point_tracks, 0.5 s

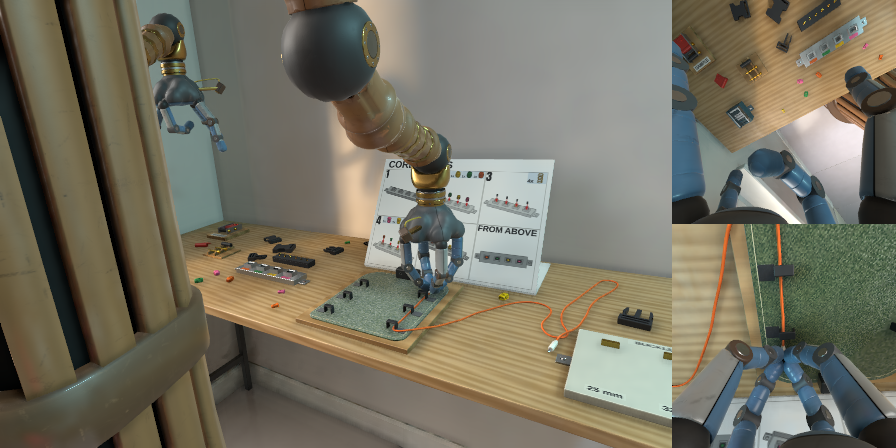R 209 130 909, 8 96 27, -12 -26 96, 6, tips 0 -13 177, 12 0 176, 0 13 176, -13 -1 176. L -393 -202 1106, 8 96 27, 93 2 -36, 195, tips 0 110 179, 144 0 159, 0 -110 179, 26 0 114. Base. Camera 419, -8 -96 -27
0: (430.4, 230.1, 0.877)
1: (433.5, 285.5, 0.896)
2: (429.3, 280.7, 0.922)
3: (0.000, -0.013, 0.177)
4: (0.012, 0.000, 0.176)
5: (0.000, 0.013, 0.176)
6: (-0.013, -0.001, 0.176)
10: (177.7, 99.1, 1.073)
11: (220.0, 144.7, 1.066)
12: (154.2, 148.1, 1.145)
13: (0.000, 0.110, 0.179)
14: (0.144, 0.000, 0.159)
15: (0.000, -0.110, 0.179)
16: (0.026, 0.000, 0.114)
base: (0.000, 0.000, 0.000)

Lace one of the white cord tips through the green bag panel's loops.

0: (431.3, 229.7, 0.879)
1: (433.9, 284.4, 0.902)
2: (430.6, 280.7, 0.922)
3: (0.000, -0.011, 0.175)
4: (0.008, 0.000, 0.175)
5: (0.000, 0.009, 0.175)
6: (-0.010, 0.000, 0.175)
10: (177.7, 99.2, 1.073)
11: (219.9, 144.8, 1.067)
12: (154.2, 148.2, 1.145)
14: (0.146, 0.000, 0.158)
